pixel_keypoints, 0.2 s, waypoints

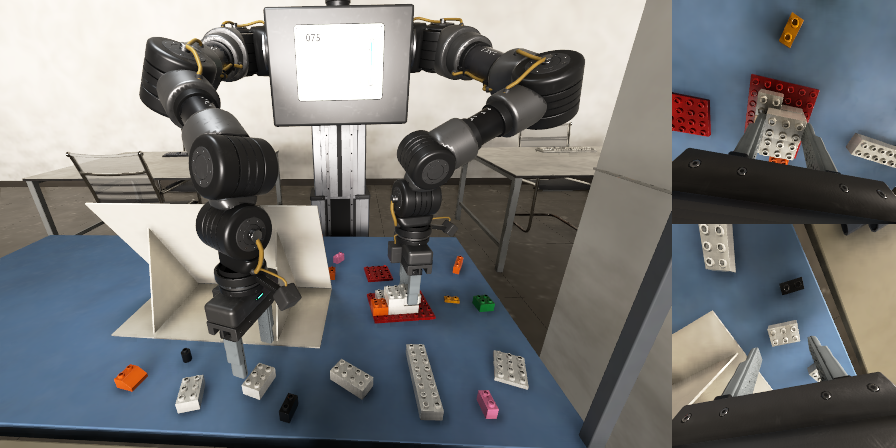R -127 197 485, 2 92 38, -35 37 -86, 62. L 153 142 664, 2 92 38, 8 38 -92, 46. Base. Camera 436, -2 -92 -38

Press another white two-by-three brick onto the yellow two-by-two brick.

R407590499 L575528505574615512566592498 B500500500
